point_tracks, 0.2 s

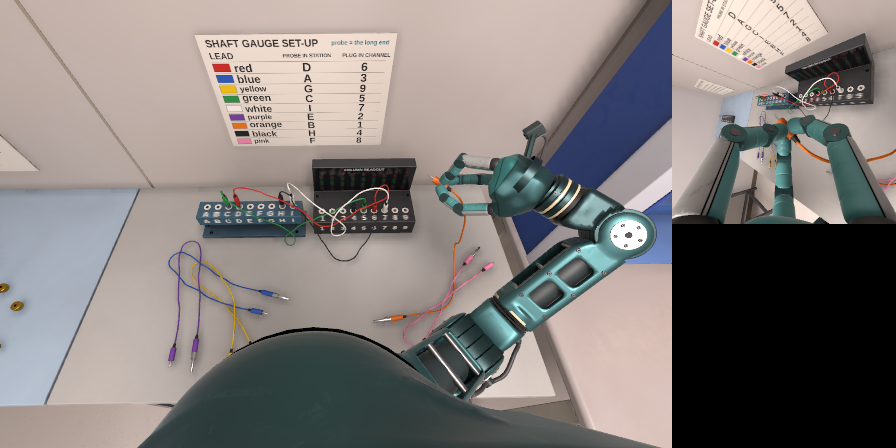R 195 -75 558, -66 -16 74, 44 71 54, 4, tips 0 -4 146, 12 7 151, -11 7 151. Base. Camera 1646, 0 -56 -83
0: (518.0, 185.4, 0.470)
1: (443.0, 175.6, 0.552)
2: (446.4, 186.1, 0.565)
3: (0.000, -0.004, 0.146)
4: (0.012, 0.007, 0.151)
5: (-0.011, 0.007, 0.151)
base: (0.000, 0.000, 0.000)

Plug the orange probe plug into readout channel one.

0: (542.4, 170.9, 0.433)
1: (458.3, 161.8, 0.514)
2: (460.7, 171.5, 0.526)
4: (-0.003, -0.002, 0.142)
5: (0.003, -0.002, 0.142)
